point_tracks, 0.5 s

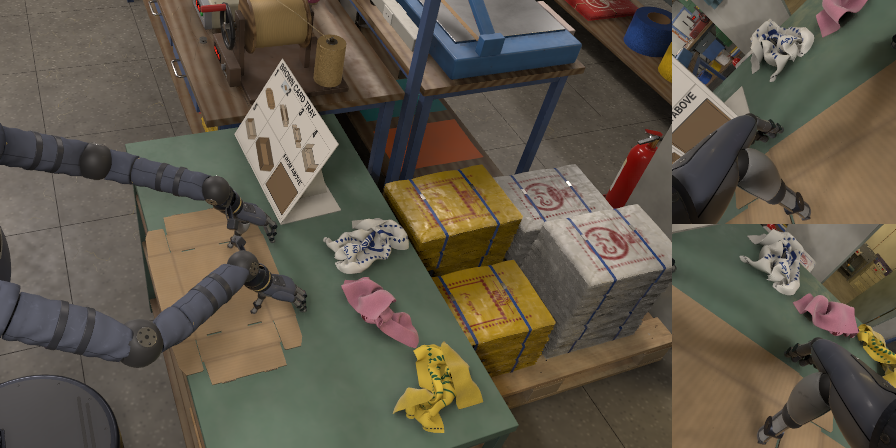R -151 207 1753, -15 70 70, 92 -15 35, 96, tips 15 -12 123, 21 106 124, 4 107 125, -13 107 122, -28 104 102. L -232 47 1894, -16 70 70, -92 15 -36, 96, tips 15 12 123, 21 -106 124, 4 -107 125, -13 -107 122, -28 -104 102. Base. Camera 2270, 11 -69 -72
0: (280.3, 273.7, 1.669)
1: (253.8, 308.8, 1.732)
2: (297.2, 300.0, 1.773)
3: (0.015, -0.012, 0.123)
4: (0.021, 0.106, 0.124)
5: (0.004, 0.107, 0.125)
6: (-0.013, 0.107, 0.122)
7: (-0.028, 0.104, 0.102)
10: (254.1, 209.1, 1.811)
11: (230.1, 243.5, 1.873)
12: (270.8, 237.0, 1.915)
13: (0.015, 0.012, 0.123)
14: (0.021, -0.106, 0.124)
15: (0.004, -0.107, 0.125)
16: (-0.013, -0.107, 0.122)
17: (-0.028, -0.104, 0.102)
base: (0.000, 0.000, 0.000)

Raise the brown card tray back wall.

0: (258.9, 279.2, 1.653)
1: (232.8, 314.5, 1.716)
2: (277.1, 305.4, 1.757)
5: (0.004, 0.106, 0.125)
10: (233.9, 213.2, 1.794)
11: (210.2, 247.7, 1.856)
12: (251.7, 241.1, 1.898)
15: (0.004, -0.106, 0.125)
